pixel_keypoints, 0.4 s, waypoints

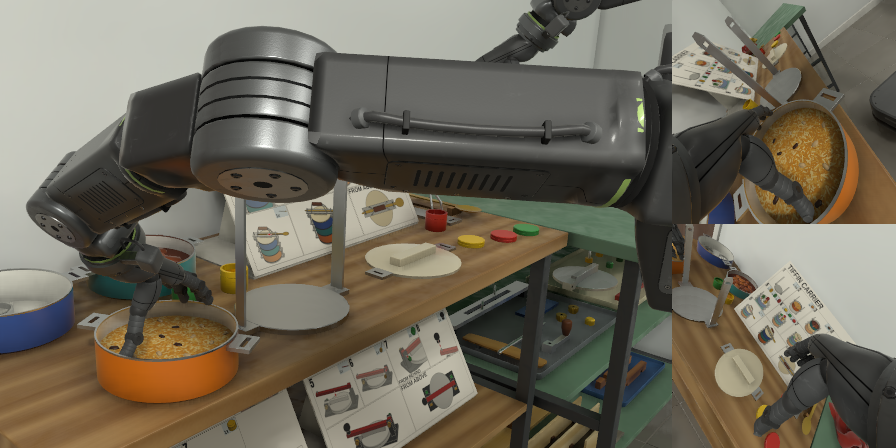R 234 -170 1130, -3 96 29, -92 -14 36, 81, tips 13 -10 103, 18 89 104, 3 89 105, -11 90 102, -24 88 86. L -192 123 826, -3 96 29, -44 25 -86, 81, tips 12 16 98, 20 -117 84, 3 -125 87, -12 -114 88, -26 -105 70. Base. Camera 414, 3 -95 -29

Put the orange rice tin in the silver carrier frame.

R662208500687335500621326500 L326508503299688503358637503t501510496i498512510m500521510r502509505l502504505
